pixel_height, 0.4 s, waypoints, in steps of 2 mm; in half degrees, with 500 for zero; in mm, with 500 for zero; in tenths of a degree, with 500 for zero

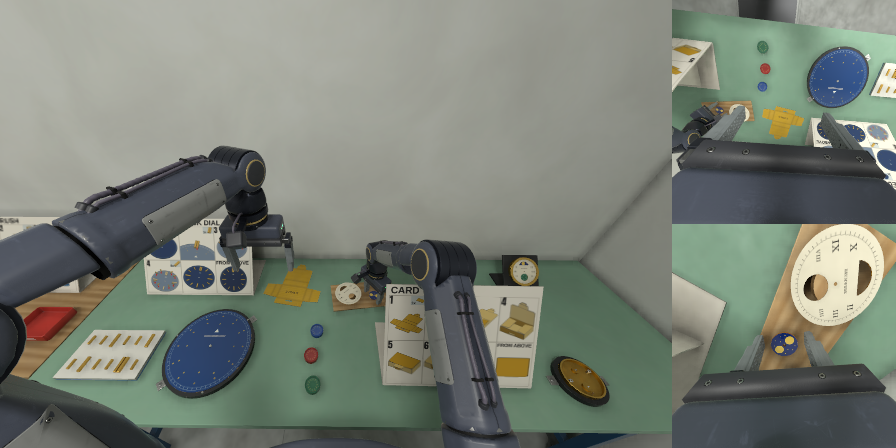R 140 740 540, 0 100 0, -58 0 82, 57. L -161 377 355, 0 100 0, -100 0 0, 110. Base. Camera 1621, 0 60 80, 100 0 0

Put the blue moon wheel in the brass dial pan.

R372294441501500500443 L262264622500500500500 B500500500
